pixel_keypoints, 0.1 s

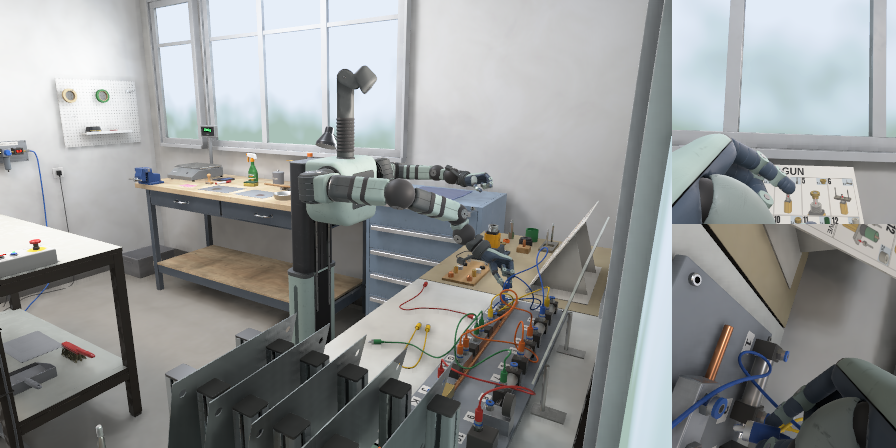R 520 184 1417, 9 84 -53, 99 -4 10, 3, tips 9 27 105, 13 48 107, 5 38 53, -8 36 47. L 576 -140 1798, 5 63 -78, -87 40 27, 16, tips 13 -19 104, 13 -60 105, 5 -36 62, -8 -33 56. Base. Camera 632, -1 -97 -25

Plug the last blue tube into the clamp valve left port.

R656539502666591503670590503t503512497i502488496m500499500r500500500 L639420500642448501653440499t500500500i500500500m500500500r500500500 B500500500
